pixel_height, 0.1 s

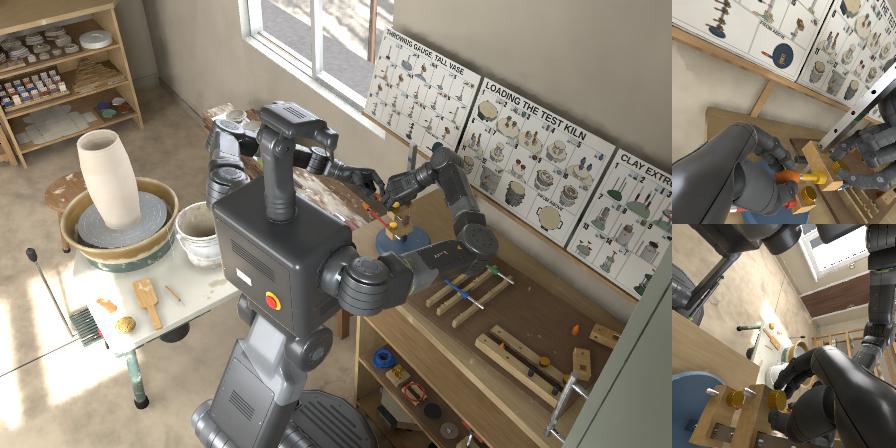R 177 1123 1327, -15 89 43, -95 0 -32, 20, tips 15 29 125, 24 65 125, 7 62 126, -10 40 66, -21 39 59. L 127 1154 1405, 49 36 -79, -85 0 -53, 8, tips 15 -35 124, 23 -59 125, 6 -57 126, -10 -43 56, -22 -41 51. Base. Camera 1315, 0 67 74, 100 0 0

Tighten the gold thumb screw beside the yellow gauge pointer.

R395204191500530499483t501514496i499496498m499495497r500500497l500500498 L376195162500500500492t500491497i499504499m500504498r500500500l500500500 B500500500
